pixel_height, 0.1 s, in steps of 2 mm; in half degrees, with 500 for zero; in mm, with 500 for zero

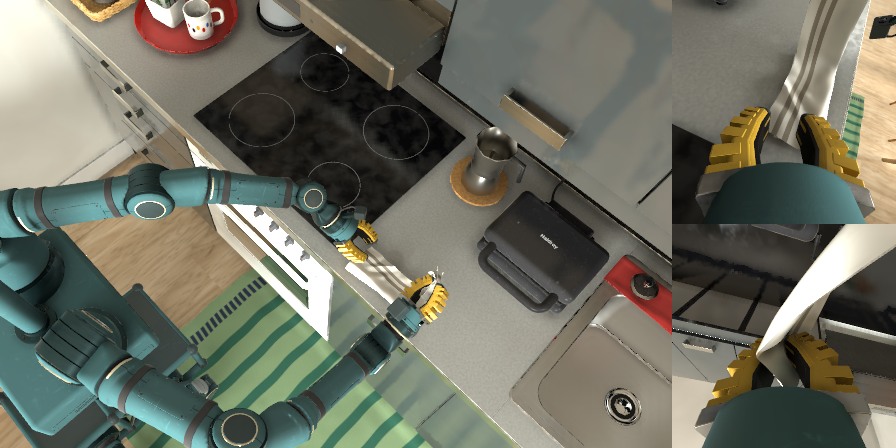R 248 1159 437, 69 -34 64, -54 35 77, 4. L 113 1286 583, 70 62 -36, -46 0 -89, 32. Camera 2226, 3 89 45, 100 -3 0

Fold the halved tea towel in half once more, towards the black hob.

R435286534500500500502 L366249466500500500498
